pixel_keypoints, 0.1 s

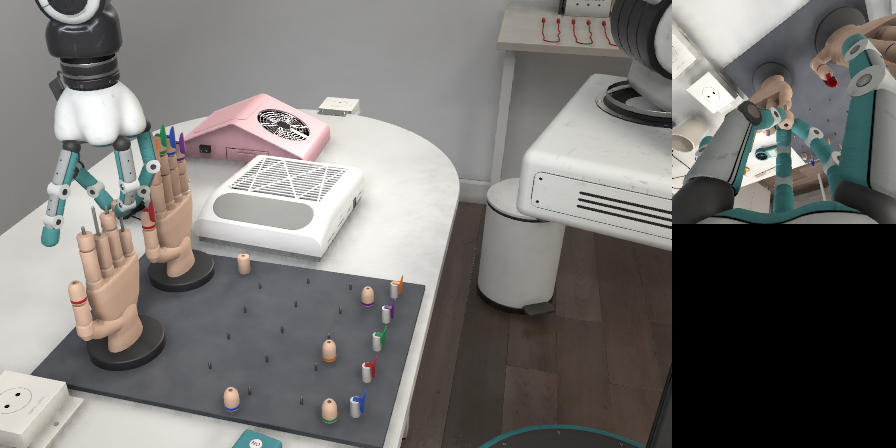R -269 -28 841, 1 87 50, 98 9 -17, 12, tips 0 -11 145, 89 -29 145, 10 13 145, -9 11 146, -94 -31 143. Camera 598, -1 -87 -50

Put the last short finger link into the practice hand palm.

R263331502270468502290471503t500525481i500500500m483480482r518478480l500500500
